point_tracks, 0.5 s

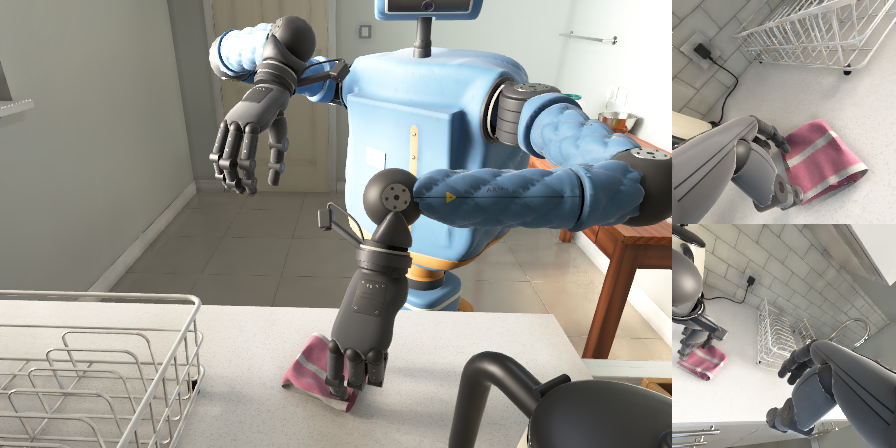R -109 -64 659, -3 95 32, -50 27 -82, 45, tips 17 16 124, 26 77 125, 6 78 125, -15 78 121. L 27 184 567, 7 82 57, 37 -55 75, 31, tips 17 -14 124, 26 -78 125, 6 -44 75, -13 -40 67. Camera 1346, -1 -90 -43
0: (257.5, 93.4, 0.620)
1: (273.3, 175.1, 0.685)
2: (245.0, 183.5, 0.632)
3: (0.017, 0.016, 0.124)
4: (0.026, 0.077, 0.125)
5: (0.006, 0.078, 0.125)
6: (-0.015, 0.078, 0.121)
10: (351.9, 301.3, 0.499)
11: (363.2, 354.6, 0.586)
12: (349.8, 386.9, 0.548)
13: (0.017, -0.014, 0.124)
14: (0.026, -0.078, 0.125)
15: (0.006, -0.044, 0.075)
16: (-0.013, -0.040, 0.067)

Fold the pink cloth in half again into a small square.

0: (257.4, 93.5, 0.620)
1: (273.3, 175.2, 0.685)
2: (244.9, 183.6, 0.632)
4: (0.026, 0.078, 0.125)
5: (0.006, 0.078, 0.124)
10: (351.4, 305.0, 0.497)
11: (363.4, 362.7, 0.579)
12: (350.4, 388.3, 0.549)
13: (0.017, -0.020, 0.124)
14: (0.026, -0.072, 0.125)
